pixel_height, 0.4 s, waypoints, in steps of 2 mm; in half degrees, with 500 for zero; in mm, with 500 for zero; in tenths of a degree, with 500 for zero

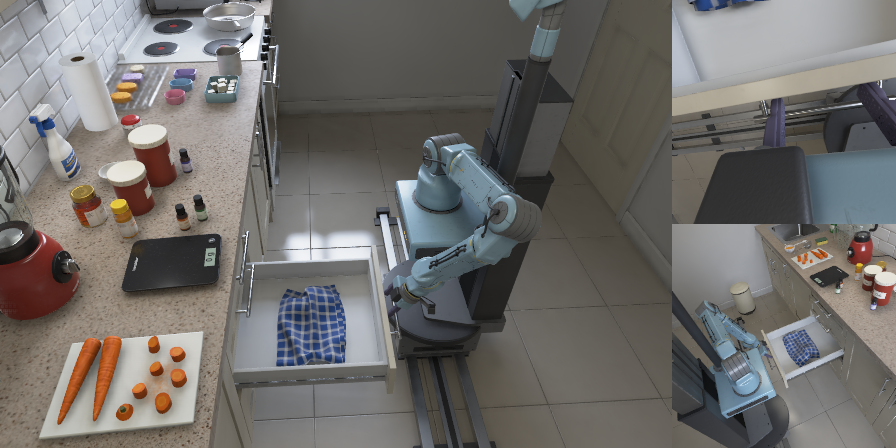R 165 1195 917, -50 86 -2, -6 -1 100, 72. Base. Camera 1763, 0 67 74, 100 0 0

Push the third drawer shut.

R369312283499499509501 B500500500
